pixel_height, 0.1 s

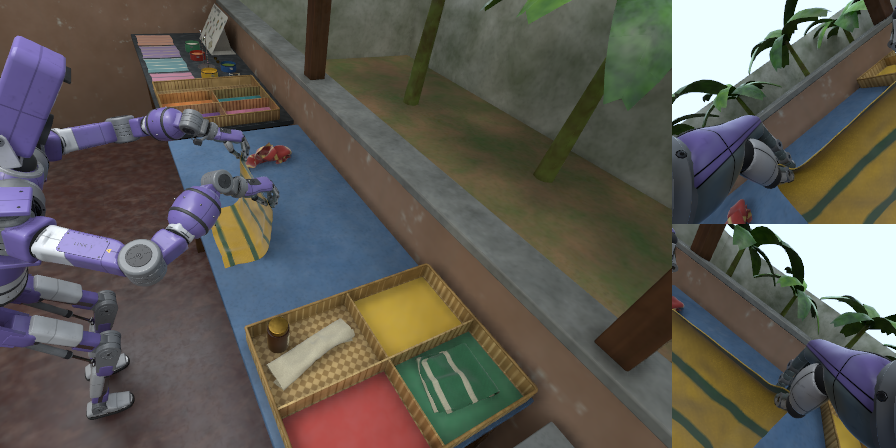R -142 781 972, 29 93 22, 75 -36 56, 0, tips 16 39 123, 21 54 125, 4 54 124, -13 50 121. L -270 780 1227, 35 93 10, -89 36 -27, 0, tips 15 -40 125, 24 -51 126, 4 -50 126, -13 -47 121. Base. Camera 1025, 7 66 75, 99 -11 0

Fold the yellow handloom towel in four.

R273204223498500501500t501513495i499490496m500498499r500501500 L248160224500500502501t502480493i496512495m501507496r500500500
